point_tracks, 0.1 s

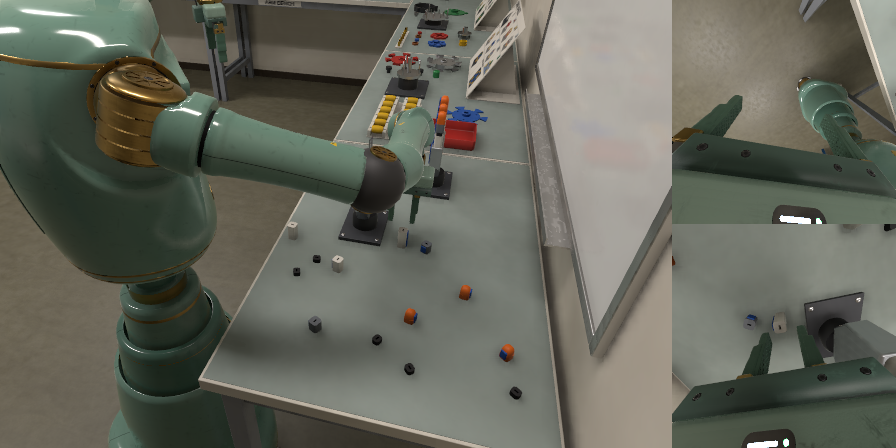R 146 -19 1043, 0 79 62, -97 -14 18, 36. L -315 -461 1255, 0 79 61, 42 56 -72, 110. Base. Camera 711, 0 -79 -61
0: (406.0, 168.0, 0.969)
1: (413.7, 216.4, 1.038)
2: (388.2, 212.8, 1.048)
10: (209.1, 0.7, 1.181)
11: (222.4, 57.0, 1.208)
12: (210.7, 42.5, 1.301)
base: (0.000, 0.000, 0.000)

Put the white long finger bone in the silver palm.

0: (406.0, 169.8, 0.972)
1: (413.6, 218.0, 1.041)
2: (388.3, 214.2, 1.051)
10: (209.1, 0.7, 1.181)
11: (222.4, 57.0, 1.208)
12: (210.7, 42.6, 1.301)
base: (0.000, 0.000, 0.001)
